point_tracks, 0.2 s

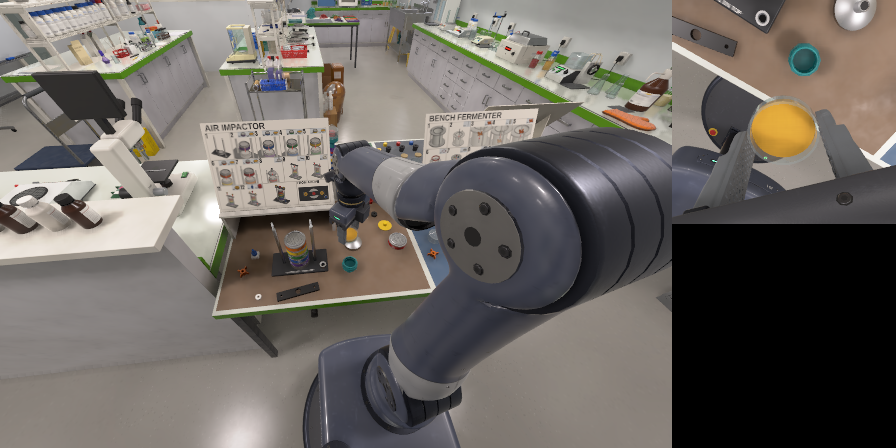R 35 22 611, 1 66 75, 58 -61 53, 53. Base. Head -6 49. Camera 751, 0 -66 -75
0: (349.9, 198.4, 0.520)
1: (340.3, 239.8, 0.591)
2: (355.1, 222.9, 0.630)
base: (0.000, 0.000, 0.000)
head: (-0.106, 0.855)

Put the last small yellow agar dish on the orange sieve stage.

0: (329.5, 192.1, 0.530)
1: (322.6, 233.0, 0.602)
2: (337.4, 217.3, 0.640)
